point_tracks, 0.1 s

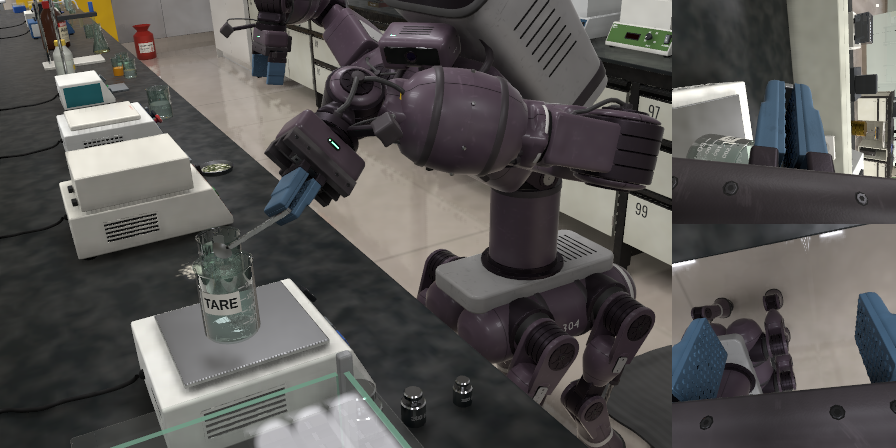R -159 -345 1620, -11 93 34, -41 -36 84, 94. L -54 -18 749, -42 74 -53, -71 -63 -32, 5. Camera 574, -7 -91 -42
0: (270.4, 20.9, 1.579)
1: (274.9, 78.8, 1.573)
2: (258.5, 70.0, 1.668)
10: (332.0, 131.6, 0.812)
11: (275.9, 198.7, 0.745)
12: (292.7, 213.5, 0.753)

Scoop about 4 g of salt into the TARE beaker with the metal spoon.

0: (270.3, 20.9, 1.579)
1: (274.9, 78.8, 1.573)
2: (258.5, 70.0, 1.668)
10: (318.4, 112.7, 0.801)
11: (275.4, 192.9, 0.742)
12: (290.1, 202.7, 0.750)
